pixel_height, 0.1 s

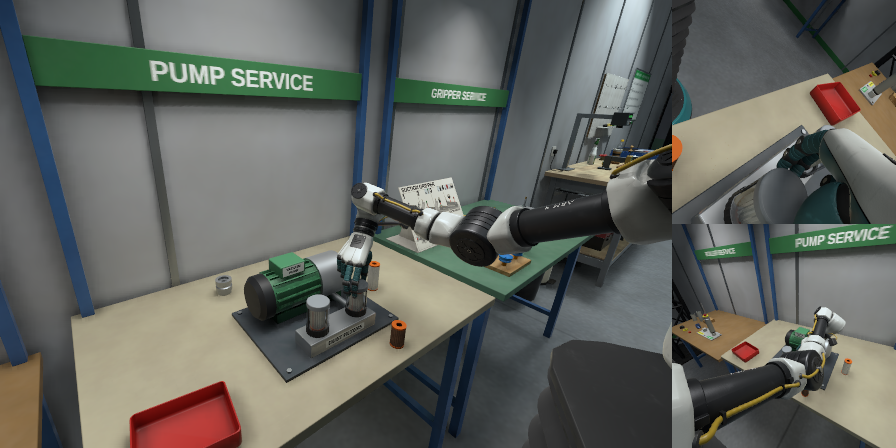R 77 459 761, 0 100 0, -45 0 -89, 63, tips 15 8 125, 23 85 126, 6 86 126, -10 40 66, -22 39 60. Base. Camera 593, 1 35 94, 100 -4 0

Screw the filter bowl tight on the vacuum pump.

R357284134501501500495t500504500i500495500m500495500r500500500l500500500 B500500500
